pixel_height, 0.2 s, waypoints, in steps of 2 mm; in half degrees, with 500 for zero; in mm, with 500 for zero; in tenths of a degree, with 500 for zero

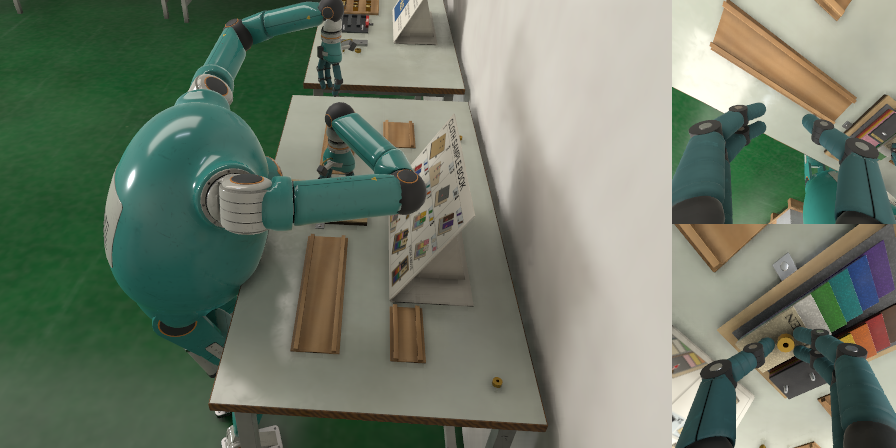R 16 902 1209, 0 100 1, -83 -1 56, 20, tips 0 -19 146, 12 18 147, -12 18 147. L -8 770 1578, 0 100 0, 44 0 -90, 40, tips 0 29 145, 12 -28 146, -12 -28 146. Base. Camera 1813, 1 64 77, 100 -1 0

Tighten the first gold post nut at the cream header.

R338193456500449500499t500500500i500500500m500500500 L330086521500500500499t500500500i500500500m500500500 B500500500
